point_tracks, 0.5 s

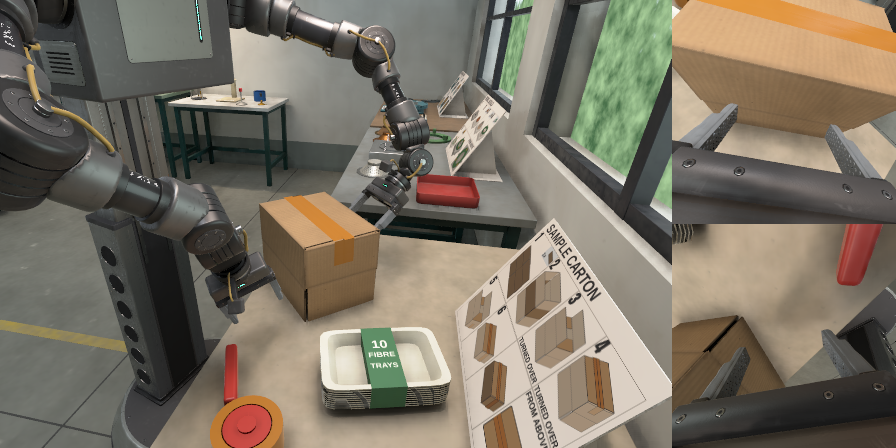R -165 167 791, 17 66 73, -87 45 -20, 90. L 68 -8 995, -68 73 -5, -49 -40 78, 109. Base. Camera 589, 2 -89 -45
0: (234.2, 270.8, 0.703)
1: (279.1, 291.2, 0.802)
2: (230.4, 317.3, 0.780)
10: (392.2, 186.5, 1.001)
11: (348.2, 210.8, 1.045)
12: (375.2, 230.4, 0.945)
base: (0.000, 0.000, 0.000)

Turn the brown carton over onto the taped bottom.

0: (226.4, 259.7, 0.752)
1: (275.8, 276.1, 0.847)
2: (235.6, 315.8, 0.805)
10: (392.2, 186.5, 1.001)
11: (348.3, 210.8, 1.045)
12: (375.3, 230.4, 0.945)
